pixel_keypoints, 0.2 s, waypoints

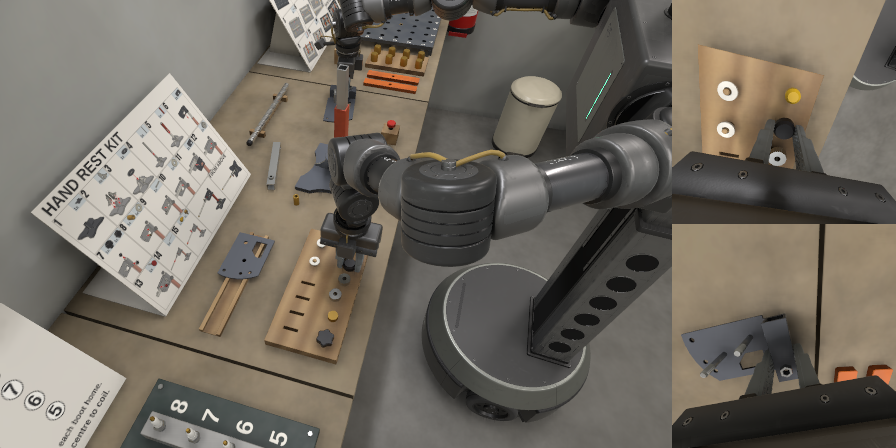R 31 -412 1317, -1 64 77, 12 -76 64, 27. L 28 82 893, -1 64 76, 96 22 -17, 27. Base. Camera 771, 1 -64 -77

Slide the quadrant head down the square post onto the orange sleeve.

R510245499509303506510297493 L515503499520560502505554499 B500500500
